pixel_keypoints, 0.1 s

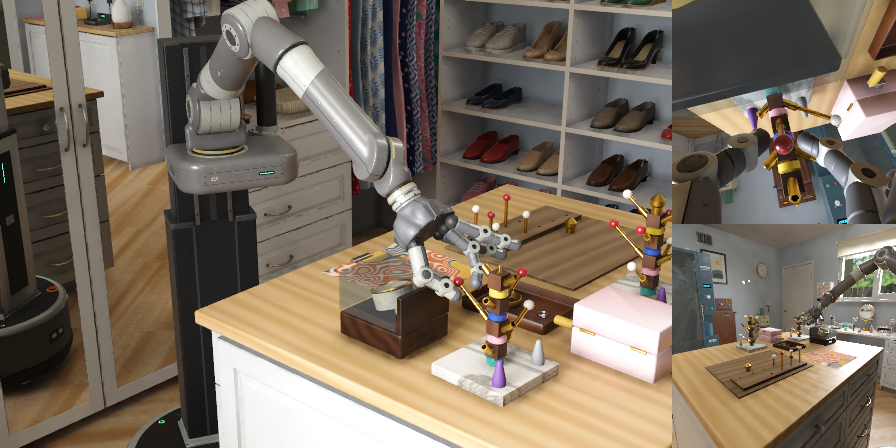R 228 108 1664, 54 82 -17, 79 -43 44, 28, tips 0 -27 176, 30 125 157, 0 25 178, -30 121 160. Base. Camera 823, -2 -94 -34

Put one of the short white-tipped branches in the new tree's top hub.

R583491502609583502631563503t500500500i500500500m500500500r500504496 B500500500
